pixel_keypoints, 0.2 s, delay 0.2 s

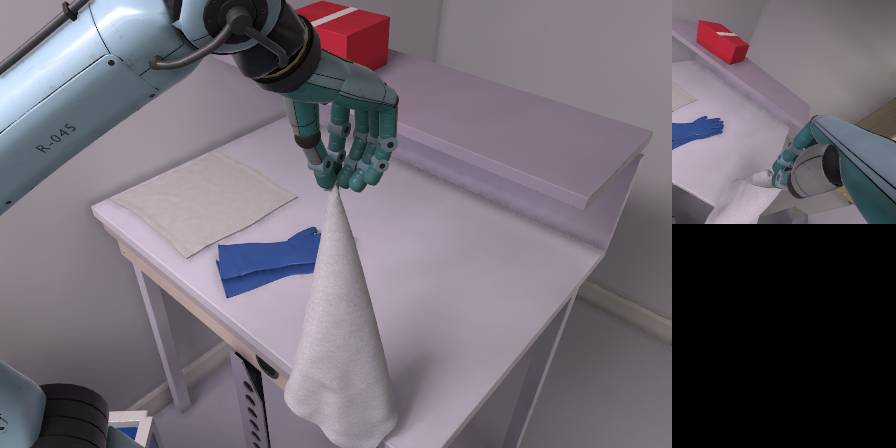R -3 -59 606, 3 77 64, 68 -49 55, 0, tips 18 48 149, 25 63 150, 4 59 150, -15 57 145, -33 60 130. Camera 788, 0 -79 -61

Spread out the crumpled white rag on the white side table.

R491263500t501518494i499490497m501494497r500500500l500501500
